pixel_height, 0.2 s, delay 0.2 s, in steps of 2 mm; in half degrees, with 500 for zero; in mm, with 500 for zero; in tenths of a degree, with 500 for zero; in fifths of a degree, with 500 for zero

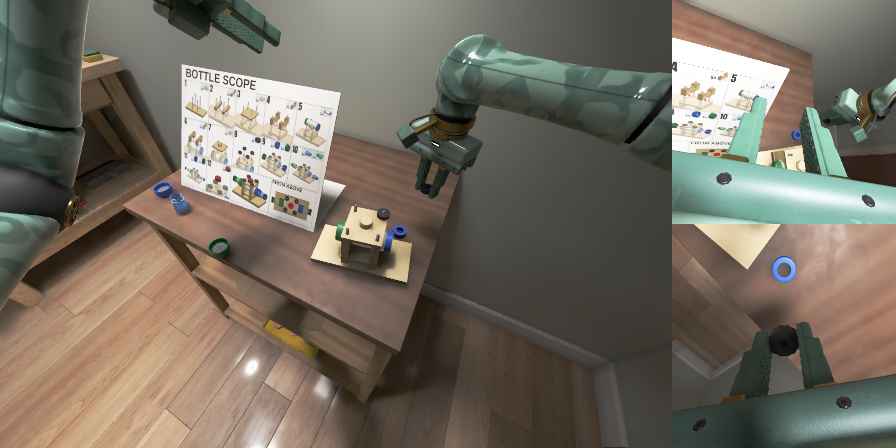R 185 332 401, -1 100 1, -61 -1 79, 24. L -107 93 449, 64 60 48, 75 -35 -56, 32. Base. Head 3 48. Camera 1221, 0 74 67, 100 0 0

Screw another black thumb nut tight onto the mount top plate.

R431189459499437500476 L262038564 B500500500
